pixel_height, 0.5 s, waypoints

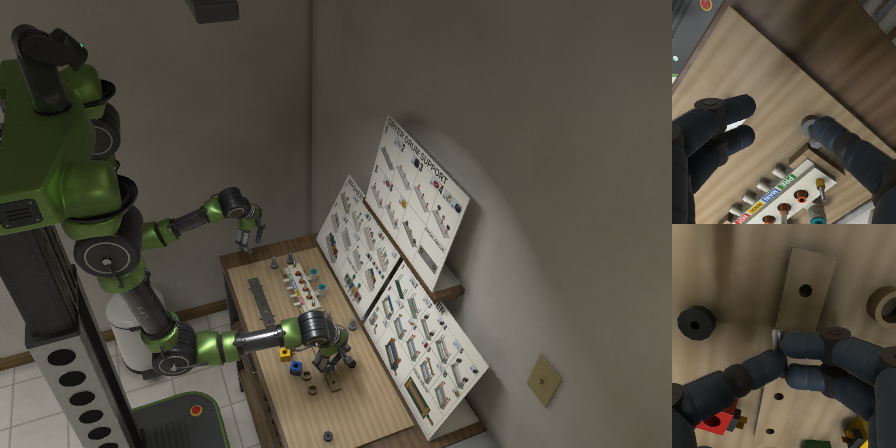R 34 1302 901, -1 100 0, -78 0 -63, 0, tips 0 -8 129, 12 7 131, -12 7 131. L -244 1229 1333, 0 100 0, 54 0 84, 39, tips 0 29 146, 12 -27 146, -12 -27 146. Base. Camera 1353, 2 65 76, 100 -4 0

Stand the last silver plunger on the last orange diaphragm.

R325360063500497500500t500513491i500490494m500490493 L251243124500500500501t500500500i500500500m500500500 B500500500
